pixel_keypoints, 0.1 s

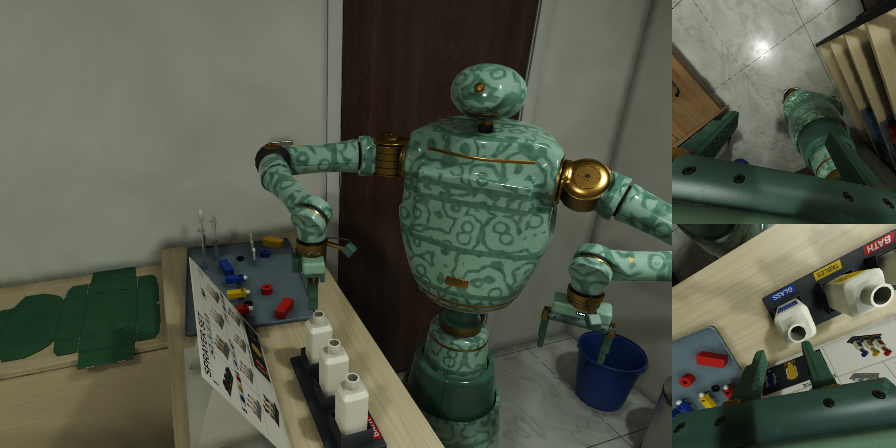R -55 171 1165, -2 91 42, 12 42 -90, 44. L 512 272 1094, -2 90 43, -90 -20 39, 110. Base. Camera 1694, 1 -91 -42

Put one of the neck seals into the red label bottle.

R462527530467583528459604531 L744615500700671500764697500 B500500500
